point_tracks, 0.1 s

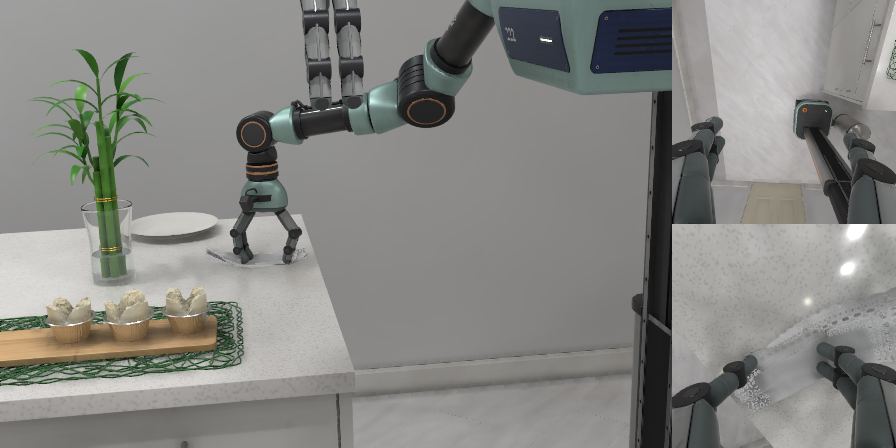R -127 59 1737, 5 97 25, -94 -4 33, 64, tips 0 -38 145, 12 43 146, -12 44 146. L -8 -115 732, 4 97 25, -12 -25 96, 126, tips 0 75 145, 12 -74 147, -12 -74 147. Camera 1415, -4 -97 -25
0: (262.8, 191.8, 1.707)
1: (287.9, 255.3, 1.723)
2: (246.6, 253.2, 1.750)
3: (0.000, -0.038, 0.145)
4: (0.012, 0.043, 0.146)
5: (-0.012, 0.044, 0.146)
10: (317.9, -81.4, 0.702)
11: (315.7, 69.7, 0.803)
12: (335.4, 87.5, 0.662)
13: (0.000, 0.075, 0.145)
14: (0.012, -0.074, 0.147)
15: (-0.012, -0.074, 0.147)

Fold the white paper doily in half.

0: (265.0, 194.9, 1.708)
1: (298.4, 258.5, 1.718)
2: (241.6, 256.0, 1.756)
3: (0.000, -0.058, 0.144)
4: (0.012, 0.055, 0.147)
5: (-0.012, 0.055, 0.147)
10: (316.0, -81.3, 0.703)
11: (314.3, 69.7, 0.804)
12: (333.7, 87.1, 0.663)
